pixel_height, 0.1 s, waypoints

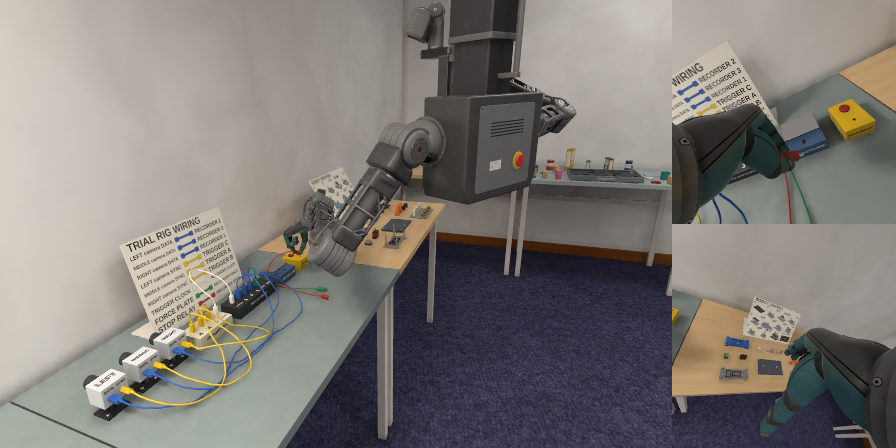R 431 129 1688, 0 100 0, -60 0 80, 96, tips 15 -12 123, 21 106 124, 4 106 125, -13 107 122. L -161 542 1392, 0 99 13, 96 4 -27, 1, tips 17 -35 124, 16 -58 126, 7 -45 63, -10 -43 56. Base. Camera 681, -1 30 95, 100 4 0

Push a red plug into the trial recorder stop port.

R444121552 L284251139467505508499t500492498i501509497m500500499r500500500 B500500500
